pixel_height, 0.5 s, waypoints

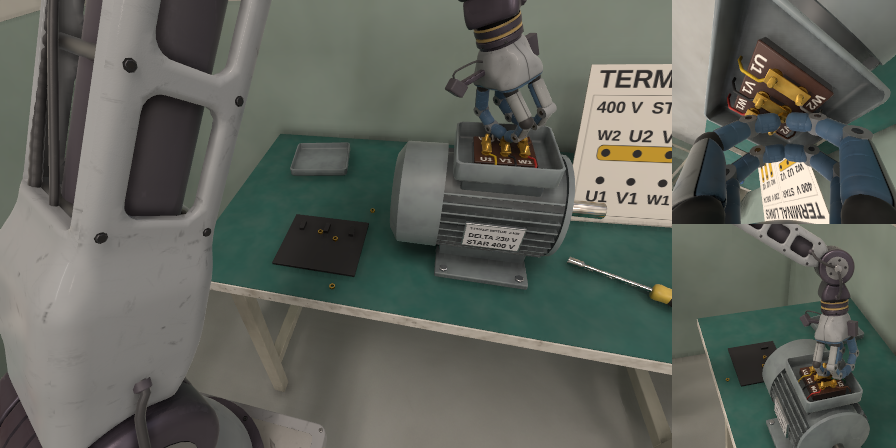R 270 302 518, 36 93 -9, -30 21 93, 5, tips 19 -11 131, 18 10 131, -18 7 130, -18 -6 129. Base. Camera 535, -5 68 73, 100 7 0

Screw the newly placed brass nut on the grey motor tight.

R518136230500542500495t500504498i500493496m500496498r500504498 B500500500
